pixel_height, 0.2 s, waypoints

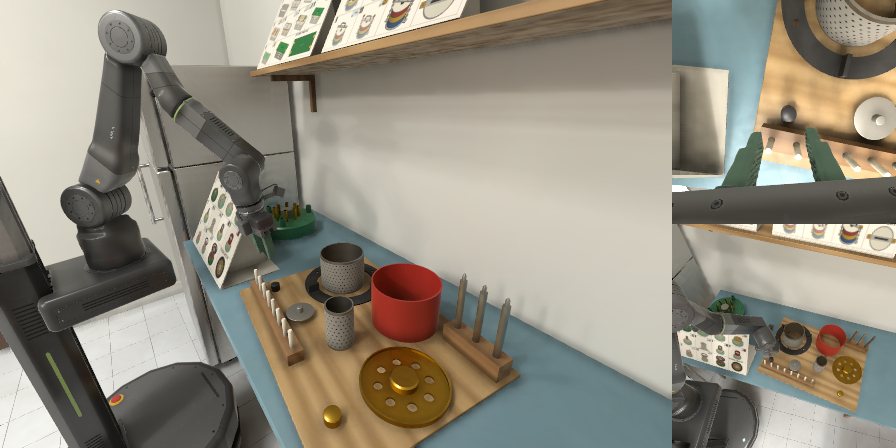R -208 384 748, 13 98 13, 70 0 -71, 42. Base. Camera 520, -2 39 92, 100 4 0

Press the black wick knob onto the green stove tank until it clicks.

R271264091501500498500
